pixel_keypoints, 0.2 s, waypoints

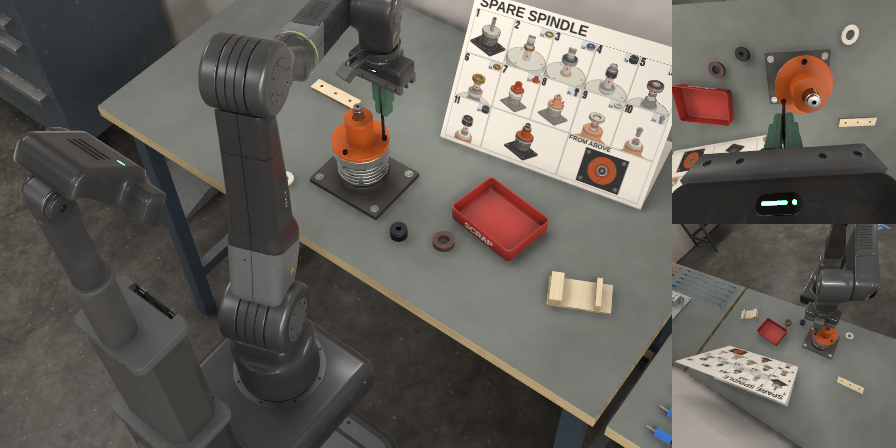R 87 -213 1626, 8 62 78, -79 -44 43, 4. Base. Camera 1349, -9 -62 -78

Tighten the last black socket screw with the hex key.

R545253501550333501545323501 B500500500
